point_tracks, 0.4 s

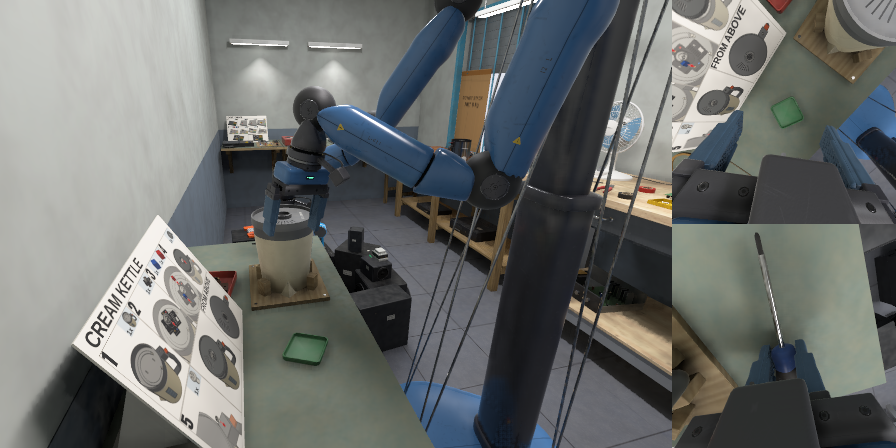R -169 58 1194, -2 94 34, -1 -34 94, 27. L -85 3 696, -22 90 37, 77 -8 64, 93. Base. Camera 507, 1 -94 -35
0: (284.0, 206.3, 1.153)
1: (284.0, 243.1, 1.172)
2: (285.7, 237.7, 1.216)
10: (302.7, 165.7, 0.652)
11: (314.7, 222.3, 0.732)
12: (265.9, 227.0, 0.660)
base: (0.000, 0.000, 0.000)

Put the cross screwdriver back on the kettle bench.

0: (283.9, 207.9, 1.155)
1: (284.4, 243.0, 1.187)
2: (285.1, 240.7, 1.205)
